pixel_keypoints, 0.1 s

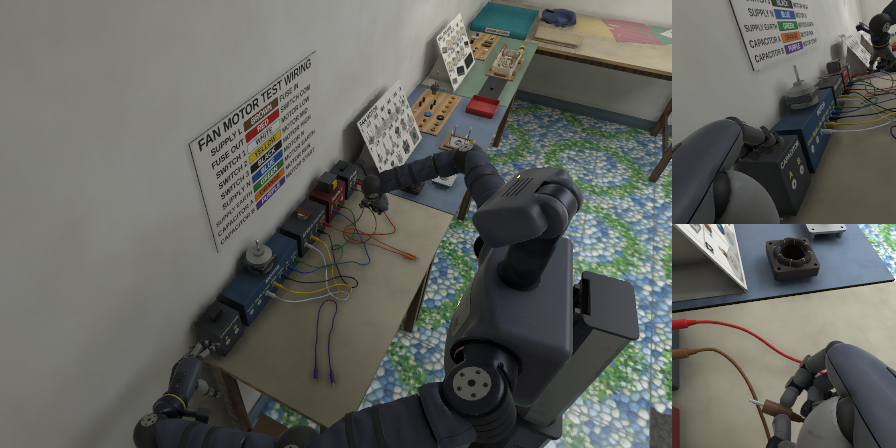R 115 -62 1629, -44 44 79, 84 -11 53, 1, tips 18 34 106, 19 56 108, 6 44 67, -10 42 60, -21 41 55. L -296 358 1074, 35 23 91, 13 95 -29, 96, tips 15 12 123, 21 -106 124, 4 -106 125, -13 -107 122, -28 -104 102. Camera 1166, 1 -71 -70

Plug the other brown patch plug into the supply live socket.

R544446512525472508528472505t500502499i500497498m500499500r500500499l500500500 L347721500
